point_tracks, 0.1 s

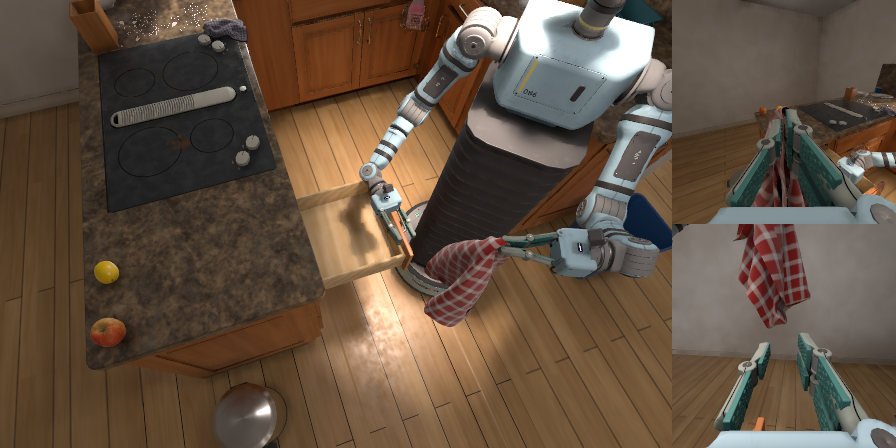R 202 31 1086, 39 83 -40, -92 35 -17, 35. L 338 46 721, -99 -8 12, 12 -89 44, 3. Camera 1970, 0 -44 -90
0: (385.0, 201.0, 1.134)
1: (411.3, 230.2, 1.091)
2: (394.9, 236.8, 1.081)
10: (571.7, 251.6, 0.708)
11: (506.2, 240.9, 0.727)
12: (507.3, 251.9, 0.716)

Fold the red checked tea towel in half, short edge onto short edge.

10: (571.7, 251.5, 0.708)
11: (506.3, 241.6, 0.726)
12: (507.2, 251.0, 0.717)
